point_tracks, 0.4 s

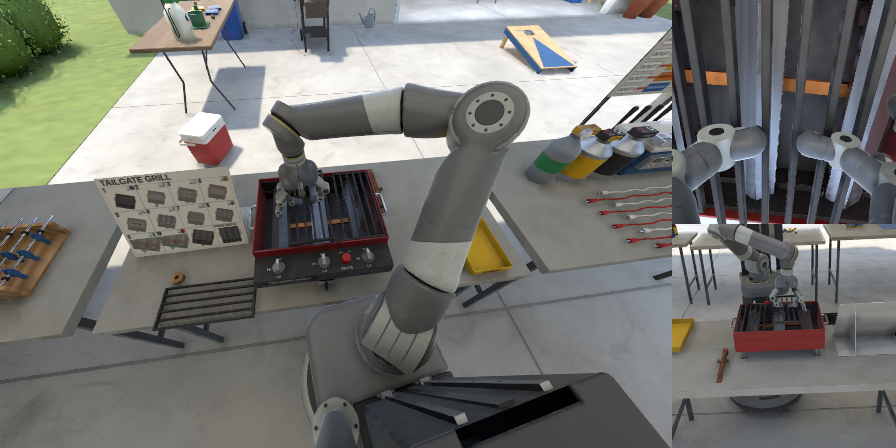R -100 -74 750, 6 56 82, -99 16 -4, 24, tips 0 -27 160, 30 94 176, 0 20 161, -30 95 177. Base. Head -15 55. Camera 773, 0 -57 -82
0: (298.1, 174.4, 0.652)
1: (311.7, 200.0, 0.751)
2: (298.7, 202.0, 0.749)
3: (0.000, -0.027, 0.160)
4: (0.030, 0.094, 0.176)
5: (0.000, 0.020, 0.161)
6: (-0.030, 0.095, 0.177)
base: (0.000, 0.000, 0.000)
head: (-0.262, 0.960)

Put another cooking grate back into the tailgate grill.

0: (309.3, 172.2, 0.669)
1: (319.2, 197.8, 0.768)
2: (310.9, 199.1, 0.767)
3: (0.000, -0.003, 0.143)
4: (0.030, 0.095, 0.176)
5: (0.000, -0.012, 0.138)
6: (-0.030, 0.096, 0.176)
base: (0.000, 0.000, -0.001)
head: (-0.265, 0.959)
